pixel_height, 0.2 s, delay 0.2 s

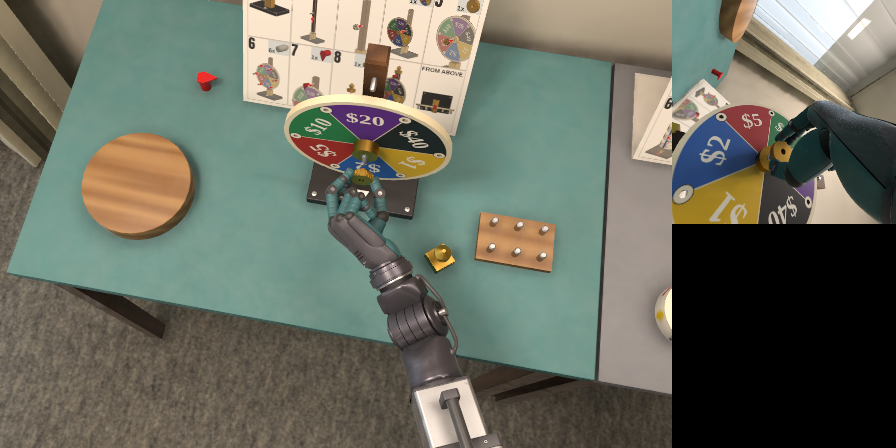R 34 906 372, 15 2 99, -95 -26 15, 25, tips 15 26 122, 23 64 123, 6 67 123, -8 29 64, -17 31 57. Base. Camera 1131, 0 95 32, 100 0 0

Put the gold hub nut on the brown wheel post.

R359179227501500499485t502522493i500491498m499487495r499500499l501500501 B500500500
